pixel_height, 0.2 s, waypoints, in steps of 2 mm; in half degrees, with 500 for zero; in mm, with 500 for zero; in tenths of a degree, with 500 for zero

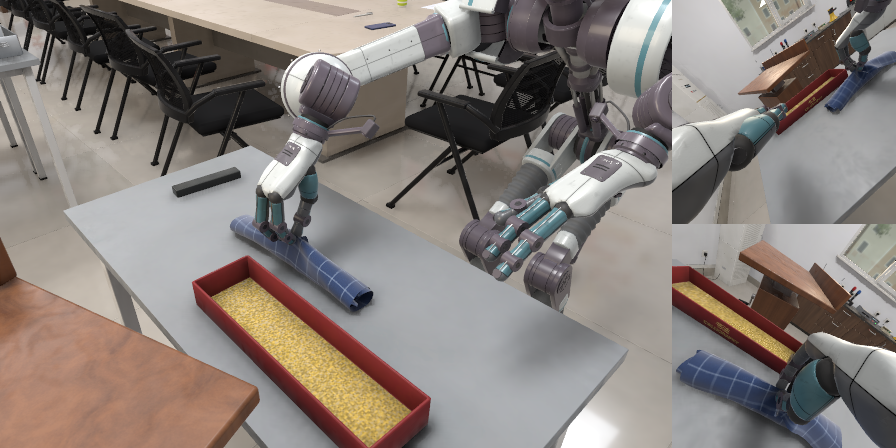R -88 510 757, 0 100 0, -74 0 -68, 0, tips 23 48 149, 30 66 151, 6 70 152. L 302 453 593, -12 99 -7, 85 14 51, 35, tips 72 -128 92, 38 -177 119, 6 -189 126. Base. Camera 1363, -1 55 84, 100 2 0

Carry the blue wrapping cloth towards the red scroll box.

R290227434500500500500t500506499i500493499m500496500 L552259455499501500499t500500500i500500500m500500500 B500500500
